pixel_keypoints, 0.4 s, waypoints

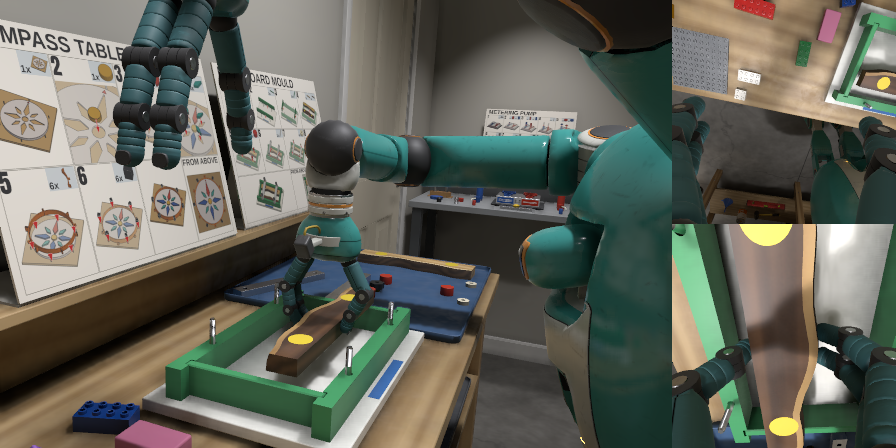R -16 131 753, -5 98 19, -93 -12 35, 48, tips 0 -32 145, 12 33 146, -12 34 146. L -94 -61 388, -5 98 19, 20 -18 96, 126, tips 0 75 145, 12 -74 147, -12 -74 147. Base. Camera 1218, 5 -98 -19

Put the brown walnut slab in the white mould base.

R492519498504651503469640496t500534486i500471492m500471492 L368120501 B500500500
